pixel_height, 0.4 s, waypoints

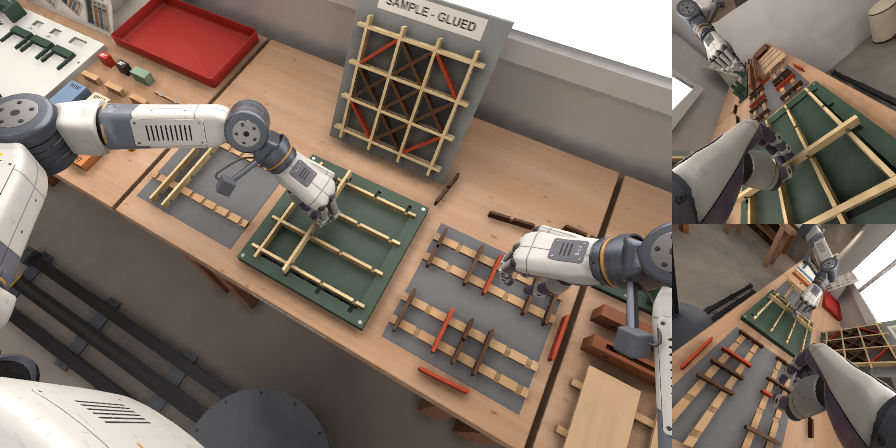R 247 602 191, 0 100 0, -86 0 51, 7, tips 15 31 124, 16 62 125, 6 44 74, -10 40 66, -21 39 59. L -71 691 362, 9 100 -3, -85 9 51, 1, tips 15 -39 124, 24 -55 125, 6 -55 125, -10 -41 58, -20 -38 54. Camera 740, -5 89 45, 100 5 0

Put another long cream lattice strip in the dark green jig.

R519283138500500500501t500500501i500500500m500500500r500500500l500500500 L317218041500500500499t502479492i498511496m500511495r500499500l501500500
